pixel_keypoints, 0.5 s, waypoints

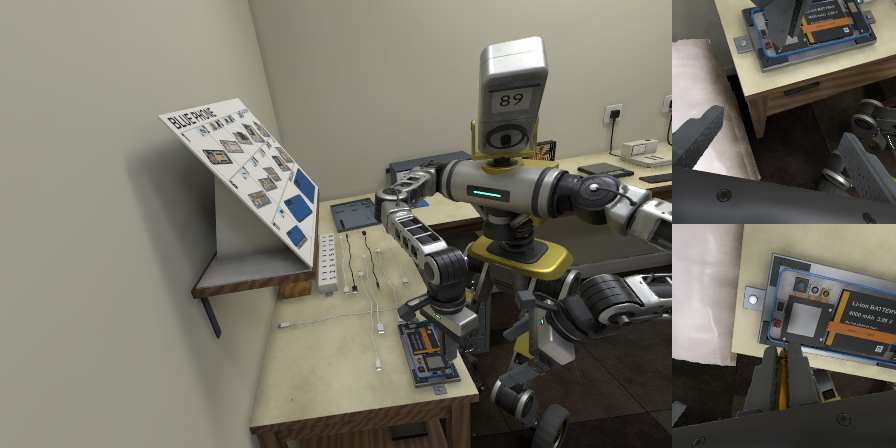R 234 264 676, 17 90 40, -45 -29 84, 9. L 339 257 633, -41 67 62, 46 -43 77, 107. Base. Camera 612, -17 -90 -41

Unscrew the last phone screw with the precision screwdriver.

R608621503614694509606685497 B500500500
